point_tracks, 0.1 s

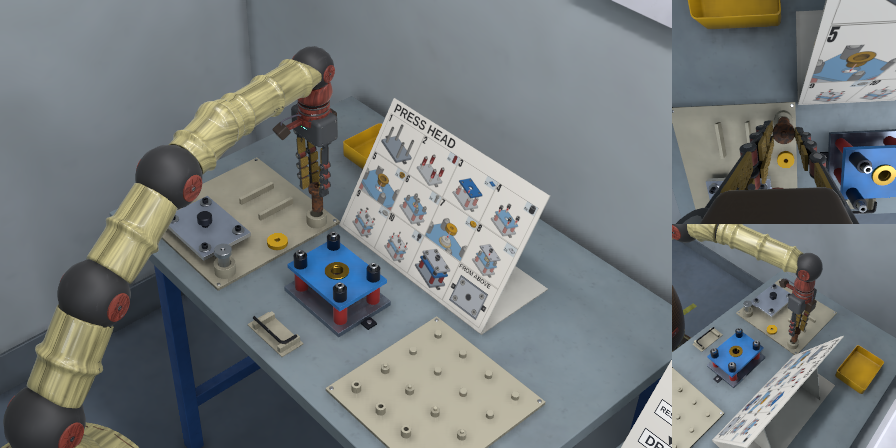R -41 -87 2190, 1 76 65, 64 49 -59, 34. Base. Camera 1470, -1 -76 -65
0: (313.8, 134.1, 2.112)
1: (307.3, 175.0, 2.206)
2: (323.7, 187.3, 2.173)
base: (0.000, 0.000, 0.000)

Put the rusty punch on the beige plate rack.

0: (313.2, 134.4, 2.112)
1: (307.8, 176.3, 2.204)
2: (321.8, 186.7, 2.176)
